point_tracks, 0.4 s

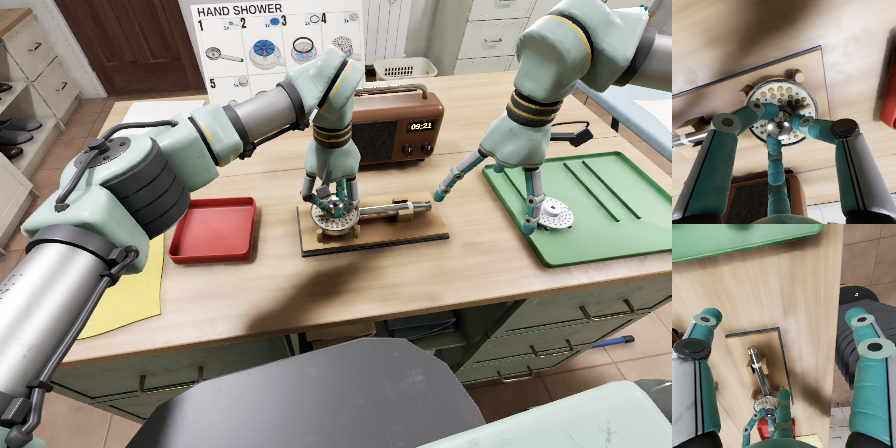R 257 -50 550, 1 64 77, -50 67 -55, 142, tips 0 -82 147, 71 41 147, -71 41 147. L -6 -40 628, 0 64 77, -93 29 -24, 23, tips 0 16 144, 24 -1 145, -7 -18 143. Base. Head -15 50. Camera 532, 0 -64 -77
0: (518.1, 132.8, 0.457)
1: (498.6, 165.8, 0.594)
2: (475.1, 226.0, 0.505)
3: (0.000, -0.082, 0.147)
4: (0.071, 0.041, 0.147)
5: (-0.071, 0.041, 0.147)
10: (331.4, 151.6, 0.536)
11: (321.3, 205.1, 0.623)
12: (342.2, 199.0, 0.633)
13: (0.000, 0.016, 0.144)
14: (0.024, -0.001, 0.145)
15: (-0.007, -0.018, 0.143)
base: (0.000, 0.000, 0.000)
head: (-0.262, 0.871)

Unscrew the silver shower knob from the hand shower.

0: (518.3, 132.7, 0.457)
1: (498.7, 165.8, 0.594)
2: (475.3, 225.9, 0.505)
10: (333.1, 152.6, 0.534)
11: (327.2, 210.4, 0.614)
12: (339.1, 196.0, 0.639)
13: (0.000, -0.014, 0.122)
14: (-0.021, 0.008, 0.115)
15: (0.016, 0.016, 0.117)
head: (-0.260, 0.871)
